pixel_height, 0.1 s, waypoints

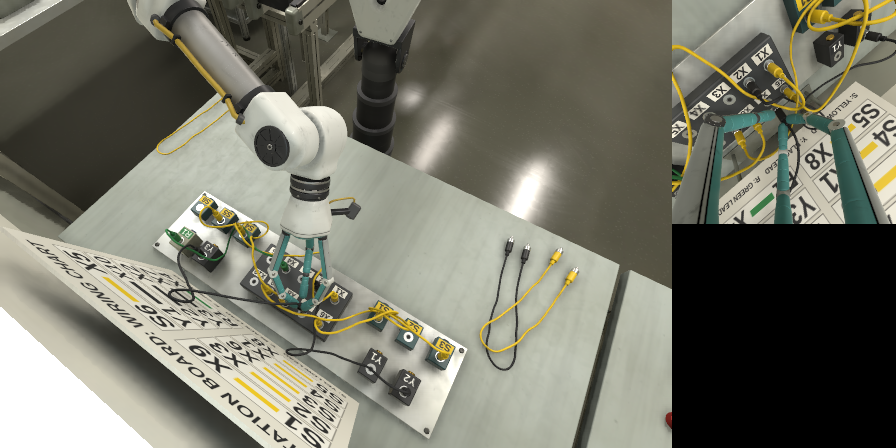R -73 581 145, -12 79 -60, -9 -61 -78, 14, tips 0 -22 199, 8 6 200, -8 3 200. Base. Camera 688, -2 89 46, 100 2 0

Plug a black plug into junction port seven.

R300301101500500500486t500501500i491497497m510500497 B500501500
